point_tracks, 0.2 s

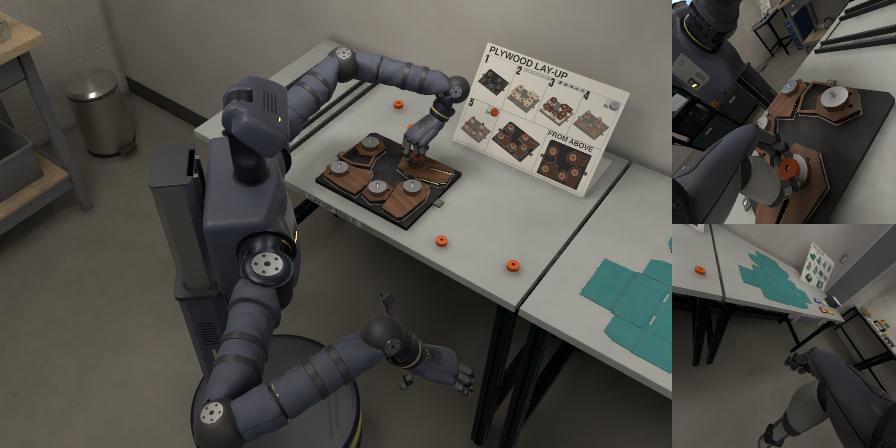R 192 309 1354, 4 69 72, 100 -9 3, 96, tips 15 -12 123, 21 106 124, 4 106 125, -13 107 122, -28 104 102. L 228 -194 1964, 4 70 71, 89 -35 29, 22, tips 20 -26 124, 25 -65 126, 5 -61 125, -10 -43 55, -22 -42 51. Base. Camera 1351, -4 -69 -72
0: (437.6, 346.4, 1.268)
1: (404.0, 384.1, 1.353)
2: (463.0, 378.5, 1.356)
3: (0.015, -0.012, 0.123)
4: (0.021, 0.106, 0.124)
5: (0.004, 0.106, 0.125)
6: (-0.013, 0.107, 0.122)
7: (-0.028, 0.104, 0.102)
10: (417.3, 120.3, 1.878)
11: (421.8, 152.1, 1.970)
12: (409.1, 156.8, 1.958)
13: (0.020, -0.026, 0.124)
14: (0.025, -0.065, 0.126)
15: (0.005, -0.061, 0.125)
16: (-0.010, -0.043, 0.055)
17: (-0.022, -0.042, 0.051)
base: (0.000, 0.000, 0.000)

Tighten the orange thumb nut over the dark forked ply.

0: (437.1, 346.1, 1.268)
1: (403.7, 383.7, 1.353)
2: (462.7, 378.1, 1.356)
10: (416.7, 119.8, 1.879)
11: (419.3, 152.3, 1.969)
12: (410.6, 155.5, 1.961)
13: (0.022, -0.026, 0.124)
15: (0.005, -0.060, 0.125)
16: (-0.010, -0.044, 0.055)
17: (-0.021, -0.042, 0.051)
